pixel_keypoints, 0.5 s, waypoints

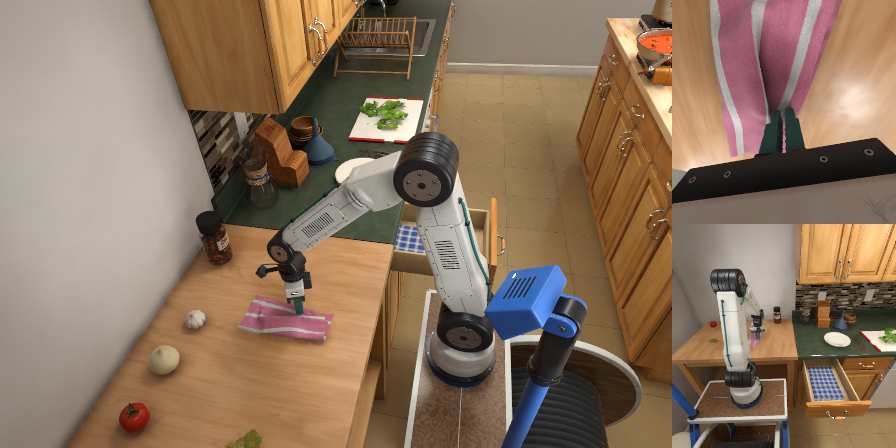R -102 234 1237, 9 82 57, -12 -56 82, 6. Camera 1924, -8 -75 -66

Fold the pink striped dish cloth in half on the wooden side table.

R456579505463633502462620508
